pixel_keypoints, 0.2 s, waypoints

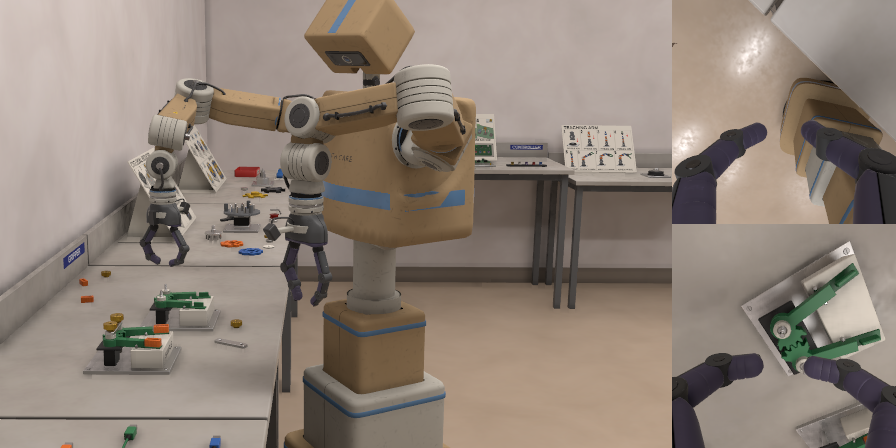R -391 96 1942, -1 98 20, 86 11 -50, 29, tips 0 -23 130, 0 22 130. L -52 125 1485, 0 98 20, -70 -15 70, 27, tips 0 22 146, 0 -22 146. Base. Camera 602, 1 -98 -20

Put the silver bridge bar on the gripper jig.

R328484500320558501338563499t500499500i500500500 L469505500460599501480609499t500501500i500500500 B494492528
